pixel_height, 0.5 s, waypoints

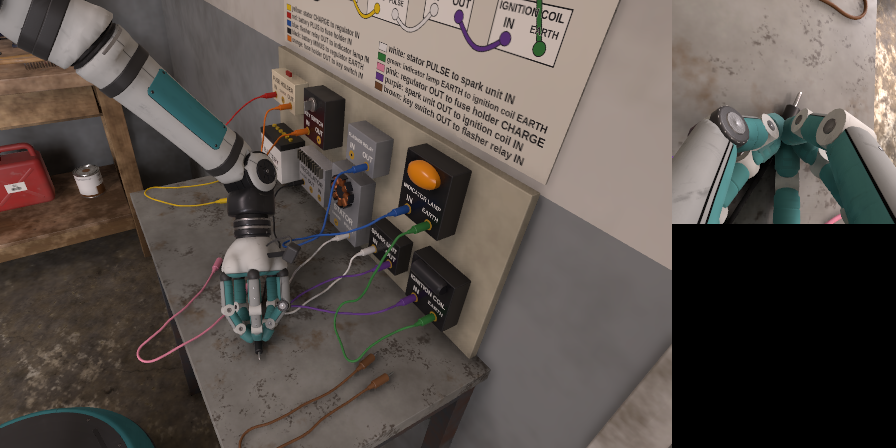R -97 535 432, 11 73 -67, -97 21 7, 6, tips 0 -12 146, 8 -3 144, 8 9 146, -3 9 145, -9 -5 145. Base. Camera 553, 3 59 80, 100 -5 0

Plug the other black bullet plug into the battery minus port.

R254327028500500500494t500508496i492503495m492491494r503491495l509505495 B500500500
